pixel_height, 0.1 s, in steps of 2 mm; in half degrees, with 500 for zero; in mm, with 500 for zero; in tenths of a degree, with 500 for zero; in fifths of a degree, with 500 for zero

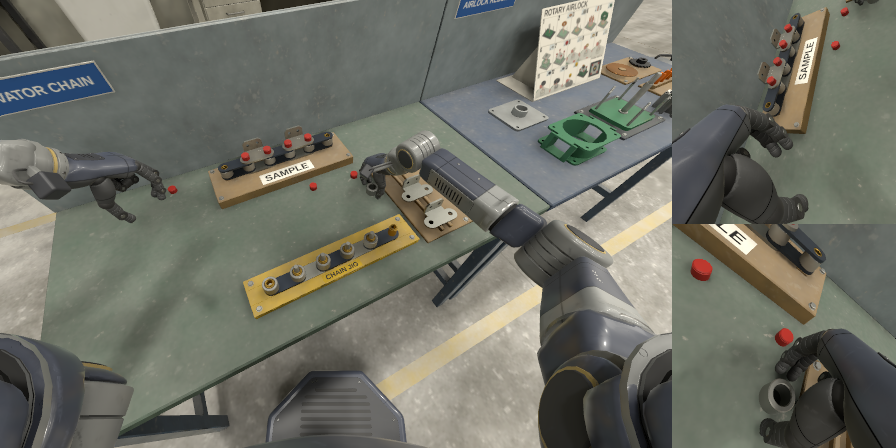R 106 566 534, 0 100 0, -43 0 90, 49, tips 15 15 124, 24 78 125, 6 79 125, -10 40 66, -22 39 60. L -368 393 327, 0 100 0, -43 0 -90, 49, tips 15 -15 124, 24 -79 126, 6 -79 126, -10 -40 66, -21 -39 60. Base. Head 0 54. Camera 1435, 0 81 58, 100 0 0

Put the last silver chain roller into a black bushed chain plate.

R371186434500500500489t500506500i500495500m500495500r500500499l501500499 L142203521500500500501t500500500i500500500m500500500r500500500l500499500 B500500500
